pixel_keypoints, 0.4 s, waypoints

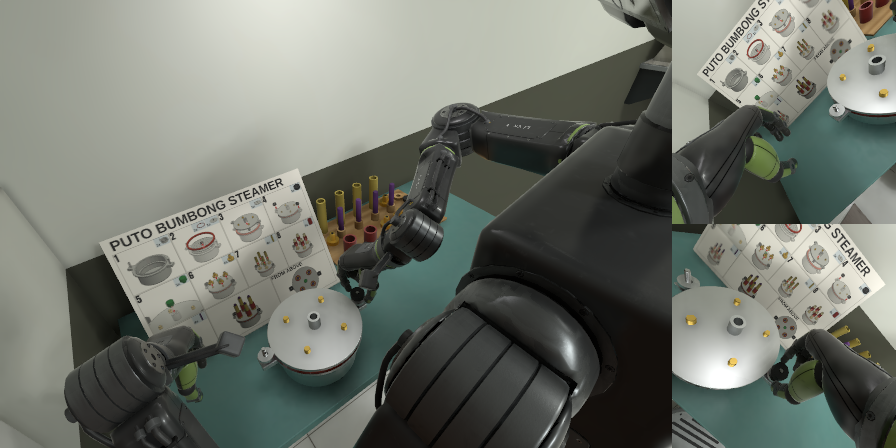R 45 139 691, 5 78 62, -77 -37 52, 20, tips 14 23 125, 15 71 125, 7 44 70, -10 41 62, -22 41 56. L -216 239 523, 6 78 62, 35 57 -75, 36, tips 15 -21 124, 24 -72 125, 7 -72 125, -10 -40 66, -21 -39 60. Base. Camera 1470, -6 -78 -62

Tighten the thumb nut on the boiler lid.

R520535501525603506515595496t482510499i517490499m500500500r500500500l501500499 L332661500361752504360707497t500500500m500500500r500500500l500500500 B500500500
